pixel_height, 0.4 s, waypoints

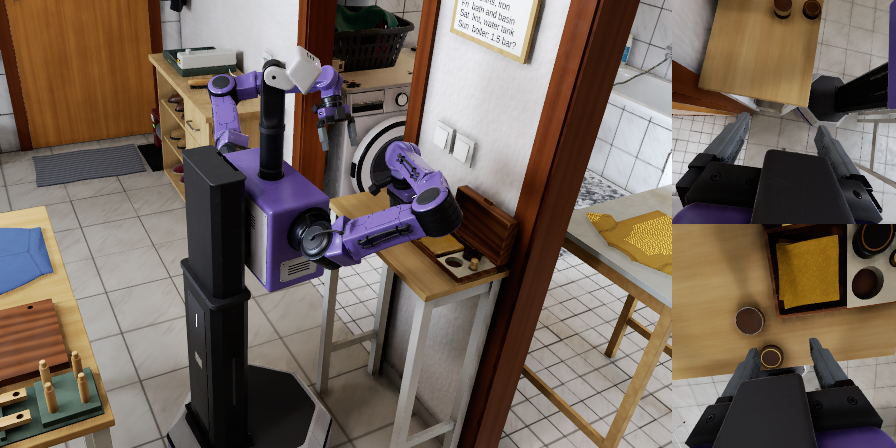R 265 921 1532, 15 98 9, 52 0 -85, 70. L 78 857 1867, 24 87 -44, -87 0 -49, 94. Base. Camera 1011, 4 53 85, 100 -8 0

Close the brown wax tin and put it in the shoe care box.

R385224058500505500500 L339144152 B500500500
